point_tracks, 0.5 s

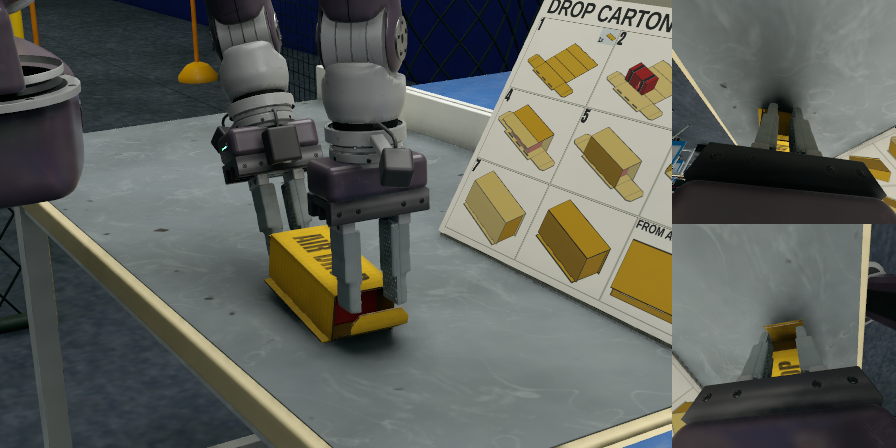R 32 60 994, 5 96 27, -90 16 -40, 34. L -48 20 1156, 21 97 -8, 90 -16 39, 20. Base. Camera 416, -3 -95 -31
0: (365.7, 158.7, 0.962)
1: (398.1, 285.3, 1.005)
2: (343.7, 296.3, 0.983)
10: (264.9, 129.4, 1.166)
11: (306.2, 238.7, 1.164)
12: (270.7, 245.2, 1.148)
base: (0.000, 0.000, 0.000)

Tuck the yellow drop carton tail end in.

0: (364.2, 158.6, 0.963)
1: (396.6, 284.6, 1.007)
2: (342.2, 295.9, 0.986)
10: (268.4, 129.9, 1.162)
11: (309.7, 239.6, 1.159)
12: (274.1, 245.9, 1.143)
